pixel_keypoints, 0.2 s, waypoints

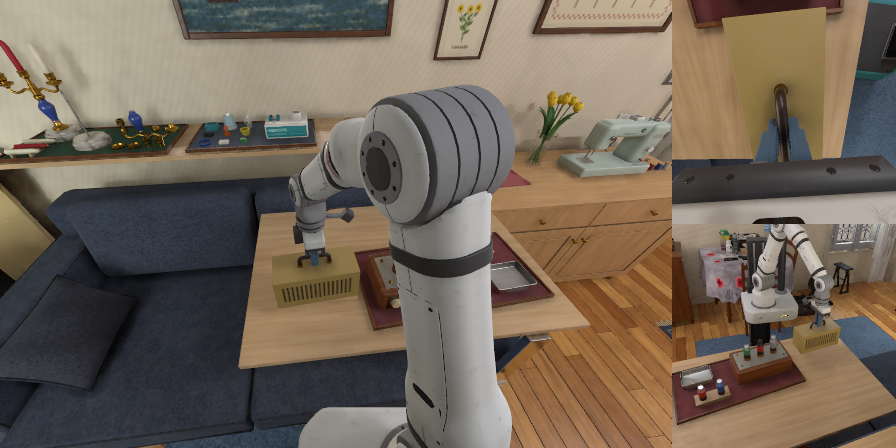R -58 92 716, 0 75 66, 19 65 -74, 11. Base. Head 0 41. Camera 745, 0 -75 -66

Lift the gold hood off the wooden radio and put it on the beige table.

R476518540478559529478568541 B500500500
